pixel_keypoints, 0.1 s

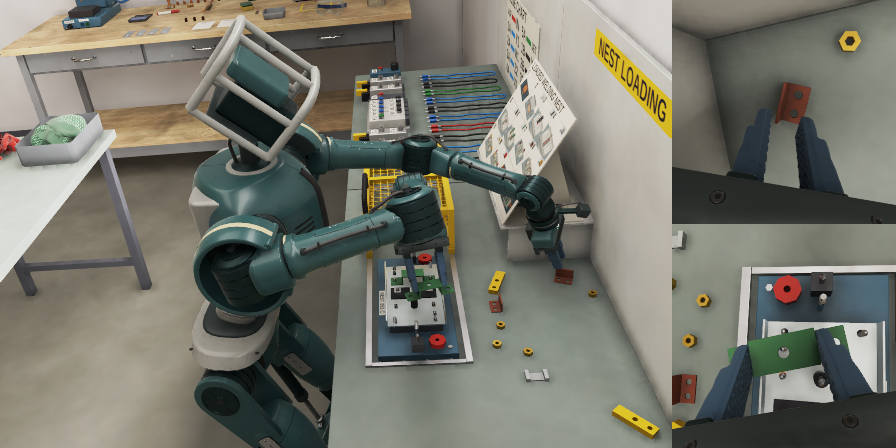R 199 128 1406, 19 98 0, -98 19 -10, 52. L 518 81 1526, 43 71 56, -38 70 -60, 22. Base. Camera 986, -11 -84 -52

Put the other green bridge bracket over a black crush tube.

R576503513596583510568588516 L707496500 B500500500
